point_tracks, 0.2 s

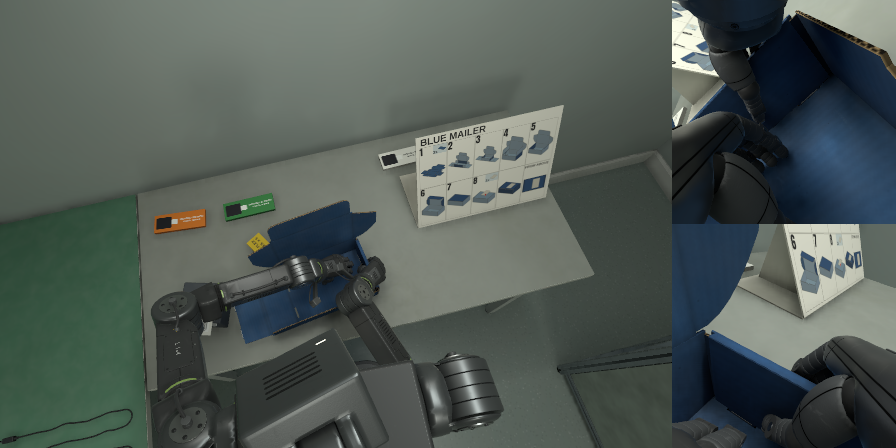R 86 118 1162, -20 -4 98, 86 -48 16, 5, tips 14 30 103, 17 49 104, 3 47 108, -11 45 103, -23 60 92. L 2 155 1168, 2 36 93, -90 41 -14, 66, tips 12 0 105, 18 -78 105, 3 -79 105, -11 -81 103, -23 -82 89. Base. Camera 1947, -3 -40 -92
0: (377.1, 269.9, 1.044)
1: (360.8, 265.6, 1.160)
2: (368.1, 261.4, 1.164)
3: (0.014, 0.030, 0.103)
4: (0.017, 0.049, 0.104)
5: (0.003, 0.047, 0.108)
6: (-0.011, 0.045, 0.103)
7: (-0.023, 0.060, 0.092)
10: (335.1, 265.3, 1.056)
11: (322.5, 282.3, 1.162)
12: (348.9, 269.6, 1.174)
13: (0.012, 0.000, 0.105)
14: (0.018, -0.078, 0.105)
15: (0.003, -0.079, 0.105)
16: (-0.011, -0.081, 0.103)
17: (-0.023, -0.082, 0.089)
base: (0.000, 0.000, 0.000)

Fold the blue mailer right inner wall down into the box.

0: (377.2, 272.1, 1.048)
1: (361.0, 264.6, 1.163)
2: (366.9, 261.2, 1.166)
3: (0.017, 0.058, 0.089)
4: (0.016, 0.037, 0.099)
5: (0.004, 0.032, 0.100)
6: (-0.010, 0.038, 0.100)
7: (-0.023, 0.045, 0.092)
10: (325.7, 264.6, 1.041)
11: (314.1, 281.8, 1.147)
12: (340.8, 268.9, 1.159)
13: (0.012, 0.001, 0.105)
14: (0.018, -0.079, 0.105)
15: (0.004, -0.079, 0.105)
